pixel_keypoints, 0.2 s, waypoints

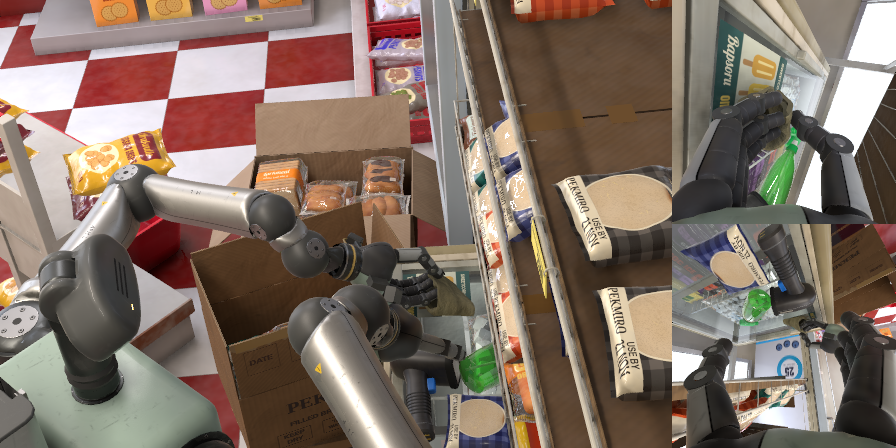R 101 167 1563, 32 24 92, -92 -15 36, 122, tips 0 -71 145, 23 69 147, 0 69 147, -23 69 147. L 157 92 1868, 88 19 44, 40 -80 -44, 3, tips 0 15 147, 23 -11 147, 0 -6 143, -23 -10 147. Camera 2109, -11 -78 -61

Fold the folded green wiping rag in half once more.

R547657500619691500526664499t500500500i500500500m500500500r500500500 L531562501595577502590589500t500494498i500499500m500507497r500499500
